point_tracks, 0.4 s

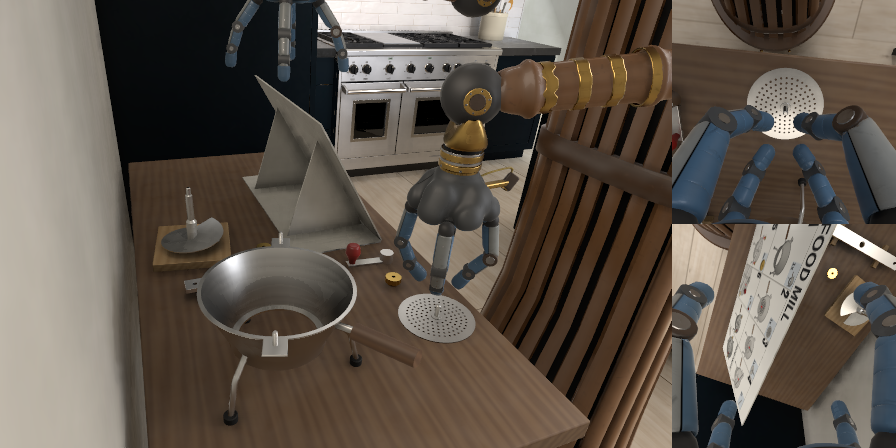R -95 -319 954, -5 88 47, -100 -3 -5, 195, tips 0 -110 179, 109 0 179, 0 109 179, -109 0 179. L 165 80 773, -5 88 46, 95 19 -25, 39, tips 0 29 179, 29 0 179, 0 -29 179, -29 0 179. Camera 508, 6 -88 -47
0: (286.7, -7.6, 0.898)
1: (341.3, 62.6, 0.960)
2: (231.0, 57.3, 0.949)
3: (0.000, -0.110, 0.179)
4: (0.109, 0.000, 0.179)
5: (0.000, 0.109, 0.179)
6: (-0.109, 0.000, 0.179)
10: (451.1, 205.1, 0.717)
11: (457.6, 277.3, 0.765)
12: (420.5, 269.4, 0.780)
13: (0.000, 0.029, 0.179)
14: (0.029, 0.000, 0.179)
15: (0.000, -0.029, 0.179)
16: (-0.029, 0.000, 0.179)

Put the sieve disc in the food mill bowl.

0: (286.7, -7.6, 0.898)
1: (341.2, 62.5, 0.960)
2: (230.9, 57.3, 0.949)
10: (452.1, 223.1, 0.730)
11: (454.0, 291.9, 0.780)
12: (426.0, 285.8, 0.792)
13: (0.000, 0.021, 0.179)
14: (0.022, 0.000, 0.179)
15: (0.000, -0.022, 0.179)
16: (-0.022, 0.000, 0.179)
